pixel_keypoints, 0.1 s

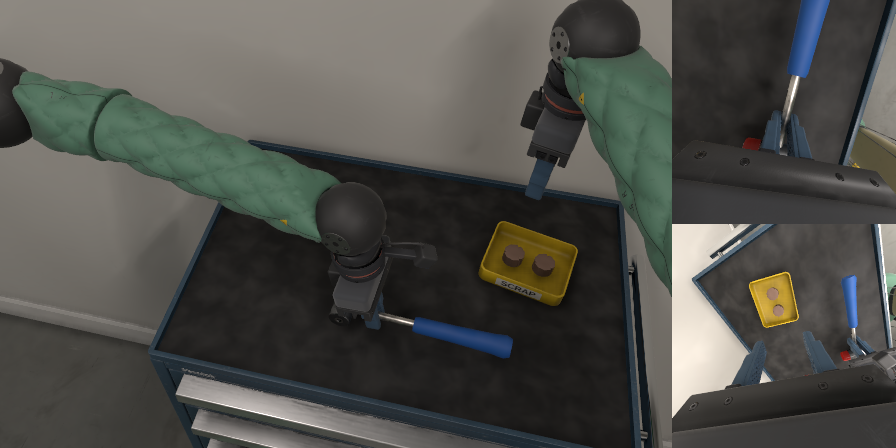R 271 -66 822, 0 62 78, -46 69 -55, 52. L 56 132 904, 19 66 72, -32 74 -59, 10. Camera 817, 0 -64 -77

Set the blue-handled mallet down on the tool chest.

R730319500 L528562504535647508538629502
